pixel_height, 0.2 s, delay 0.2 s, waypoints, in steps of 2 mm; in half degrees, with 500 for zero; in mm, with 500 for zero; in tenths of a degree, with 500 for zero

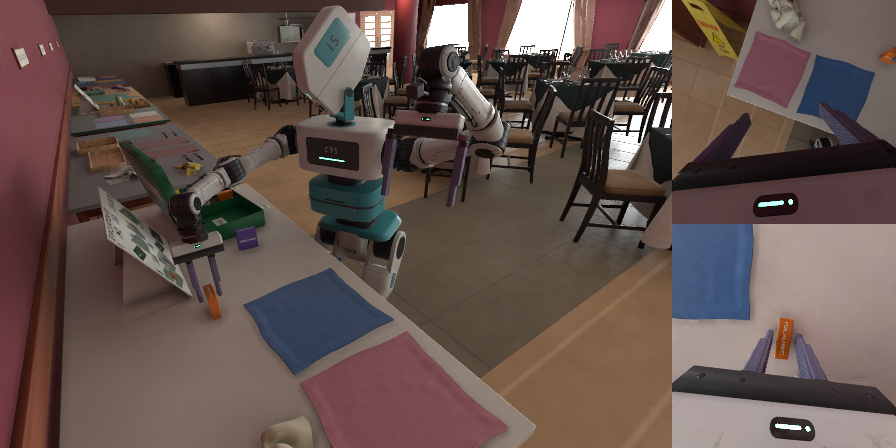R -373 637 787, 10 98 -17, -87 0 -49, 40. L 158 312 692, -15 95 -27, -88 0 48, 128. Base. Camera 1500, -2 48 88, 100 3 0

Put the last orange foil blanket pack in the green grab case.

R209295429500500501497 L416194594 B500500500
